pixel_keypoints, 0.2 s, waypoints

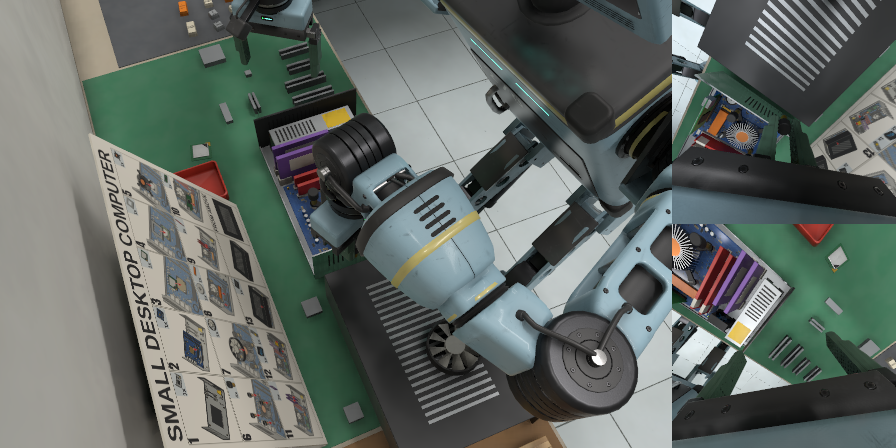R -92 -266 959, 2 52 86, -96 -21 16, 110. L 25 30 818, 3 51 86, -69 63 -35, 17. Base. Camera 1641, -2 -51 -86

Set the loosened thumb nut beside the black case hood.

R435165500 L516490489506565493526551487
